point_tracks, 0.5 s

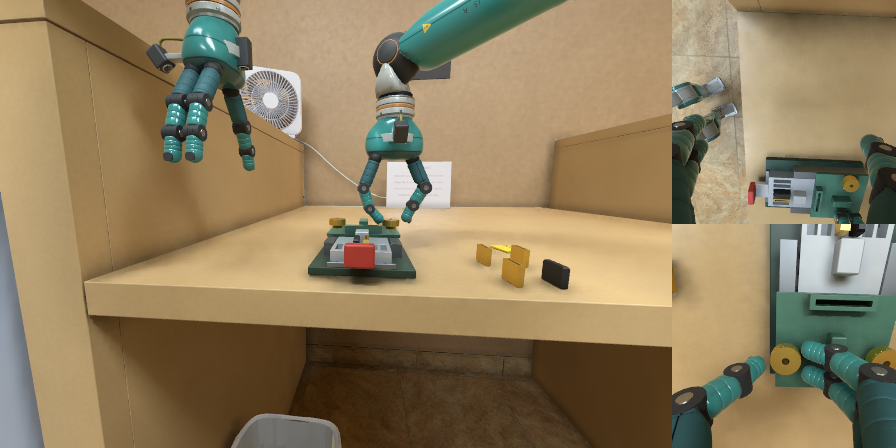R 92 -18 449, 0 99 14, -100 -1 4, 30, tips 0 -24 145, 12 23 147, -12 23 147. L -143 -86 342, 0 99 14, 12 -14 98, 126, tips 0 75 145, 12 -74 147, -12 -74 147. Head -18 8. Camera 964, 0 -99 -14
0: (393.2, 137.0, 0.432)
1: (406.1, 212.3, 0.448)
2: (375.7, 212.1, 0.449)
3: (0.000, -0.024, 0.145)
4: (0.012, 0.023, 0.147)
5: (-0.012, 0.023, 0.147)
10: (215.6, 52.1, 0.326)
11: (247.2, 160.0, 0.414)
12: (182.8, 146.8, 0.270)
13: (0.000, 0.075, 0.145)
14: (0.012, -0.074, 0.147)
15: (-0.012, -0.074, 0.147)
head: (-0.319, 0.141)

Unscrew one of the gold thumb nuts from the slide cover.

0: (393.1, 141.0, 0.433)
1: (406.0, 216.1, 0.448)
2: (375.7, 215.9, 0.450)
10: (215.5, 52.1, 0.326)
11: (247.2, 159.9, 0.414)
12: (182.7, 146.7, 0.271)
